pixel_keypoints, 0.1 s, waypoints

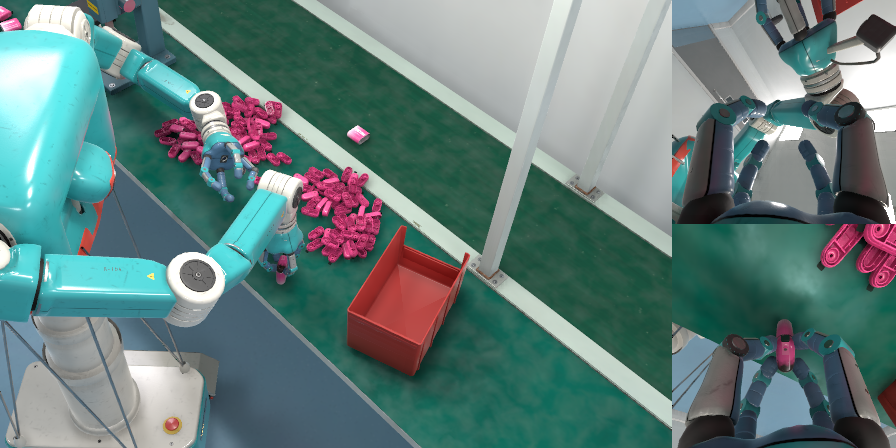R -110 79 1652, -4 65 76, 54 65 -53, 21, tips 0 -16 122, 19 0 123, 0 19 122, -16 0 122. L -200 -76 1594, 32 75 -58, 89 -3 46, 50, tips 0 32 123, 31 0 123, 0 -31 123, -31 0 123. Camera 1376, 3 -63 -77

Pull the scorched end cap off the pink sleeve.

R444492493442543491448557495t500522486i464500475m500469478r530500478 L387378501414441498387442503t500496499i495500499m500505499r504500499
